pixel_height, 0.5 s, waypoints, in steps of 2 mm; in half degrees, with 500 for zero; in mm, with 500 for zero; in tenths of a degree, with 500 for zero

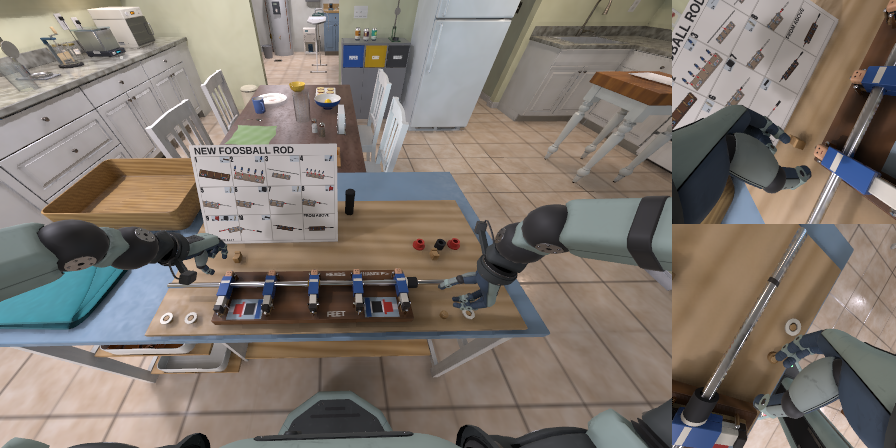R 270 499 236, -66 75 11, 68 65 -33, 46, tips 13 10 105, 20 67 105, 5 69 105, -9 33 55. L -294 475 307, 0 100 -1, -32 -1 -95, 22, tips 13 -15 104, 13 -63 105, 5 -36 62, -9 -34 55. Base. Camera 1412, 0 73 68, 100 0 0

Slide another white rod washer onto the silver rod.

R473304445502459423492t500505500i500497500m500497500r500500500 L217262469500500500501t500500500i500500500m500500500r500500500 B500500500
